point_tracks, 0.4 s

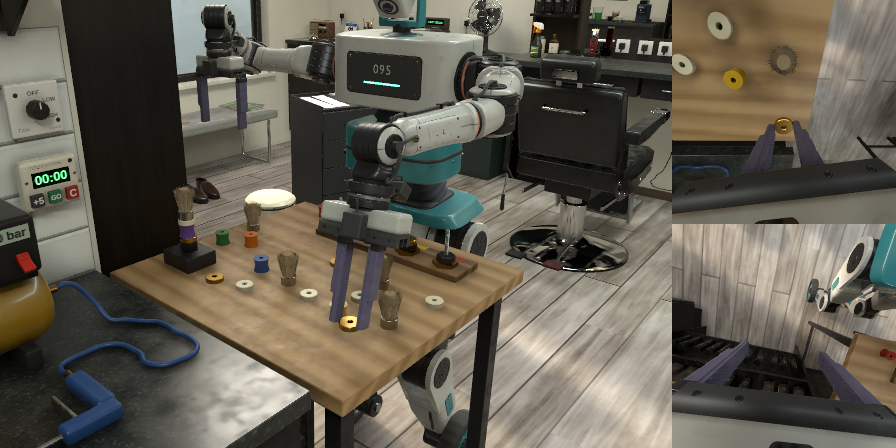R -296 -272 1653, 0 93 37, 80 23 -56, 128. L 21 138 936, -15 98 11, 86 19 -47, 34. Base. Camera 542, 0 -93 -37
0: (219.4, 73.2, 1.608)
1: (203.3, 115.9, 1.694)
2: (242.5, 123.5, 1.611)
10: (361.6, 236.9, 0.922)
11: (364.8, 320.6, 0.923)
12: (333.3, 311.3, 0.948)
base: (0.000, 0.000, 0.000)

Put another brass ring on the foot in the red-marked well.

10: (376.4, 191.5, 0.931)
11: (376.1, 273.7, 0.934)
12: (350.6, 267.0, 0.955)
